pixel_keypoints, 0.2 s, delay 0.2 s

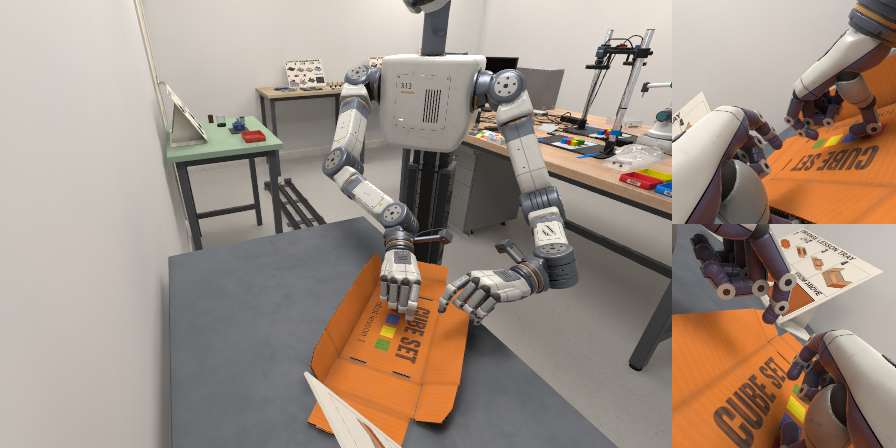R 138 189 707, -7 100 -2, -7 -2 -100, 23, tips 4 20 105, 17 72 107, 6 43 74, -10 40 66, -21 39 60. L 223 174 677, -62 77 15, 71 47 53, 43, tips 15 -7 118, 15 -86 120, 6 -44 75, -10 -40 66, -22 -39 60. Camera 1367, -1 -88 -47

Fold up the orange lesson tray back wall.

R569564520566649519568658511t512492501i500500500m500500500r500500500l500500500 L648548484612629481595613484t501500500i499501499m500500500r500500499l500500500
